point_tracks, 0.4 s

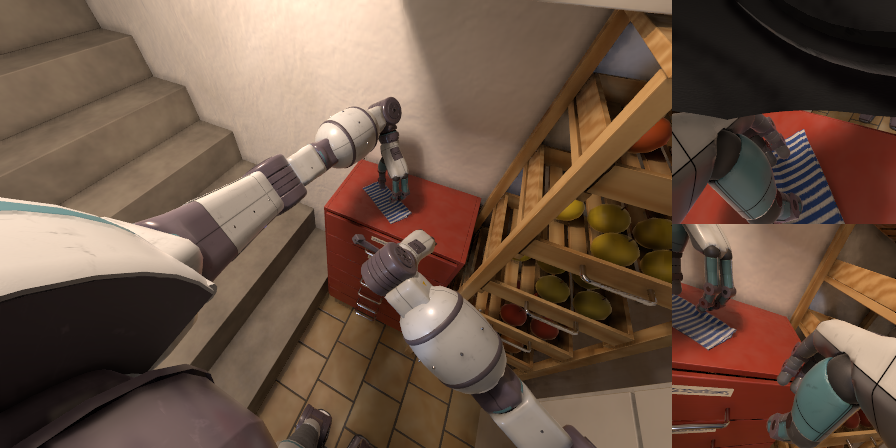R 211 93 729, 13 39 91, 79 -59 14, 40, tips 21 28 153, 30 88 154, 6 88 154. L 184 -116 889, 0 63 78, -48 -69 55, 49, tips 21 -23 154, 30 -93 155, 5 -93 155. Camera 811, 0 -62 -78
0: (414.9, 241.8, 0.620)
1: (400.5, 261.7, 0.725)
2: (416.0, 249.1, 0.733)
3: (0.021, 0.028, 0.153)
4: (0.030, 0.088, 0.154)
5: (0.006, 0.088, 0.154)
10: (393.6, 162.3, 0.795)
11: (381.7, 184.2, 0.908)
12: (393.3, 196.2, 0.870)
13: (0.021, -0.023, 0.154)
14: (0.030, -0.093, 0.155)
15: (0.005, -0.093, 0.155)

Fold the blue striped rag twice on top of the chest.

0: (415.0, 241.9, 0.619)
1: (400.5, 261.8, 0.724)
2: (416.0, 249.2, 0.733)
10: (394.0, 163.1, 0.796)
11: (382.0, 184.9, 0.908)
12: (393.3, 197.1, 0.870)
13: (0.021, -0.024, 0.154)
14: (0.030, -0.092, 0.155)
15: (0.005, -0.092, 0.155)
